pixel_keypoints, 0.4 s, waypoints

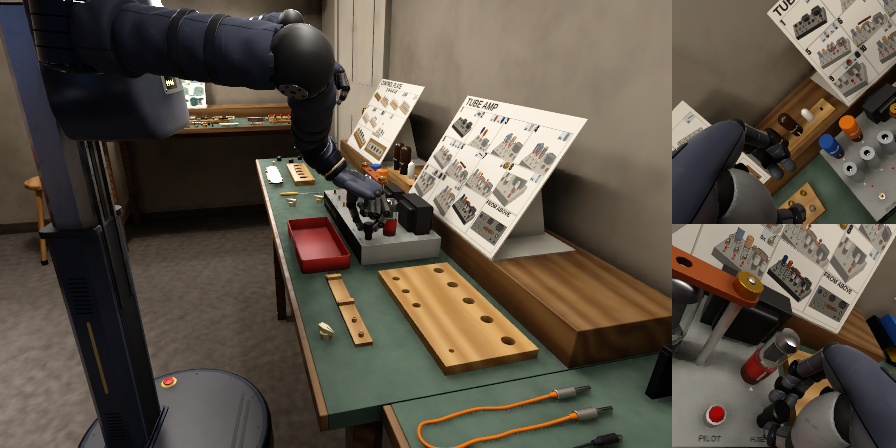R 73 0 939, 11 93 36, 98 -3 -21, 17, tips 15 29 125, 24 61 126, 7 62 125, -10 40 66, -21 39 59. L -15 -353 1202, 0 93 38, -100 3 -6, 31, tips 15 -24 124, 24 -69 125, 6 -70 125, -10 -40 66, -21 -39 59. Base. Camera 450, 0 -92 -38

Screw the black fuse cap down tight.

R527421501527499499536498502t501519494i498492496m499493496r500500495l501502495 L493246500484314500504314500t500500500i500500500m500499500r500500500l500500500 B500500500
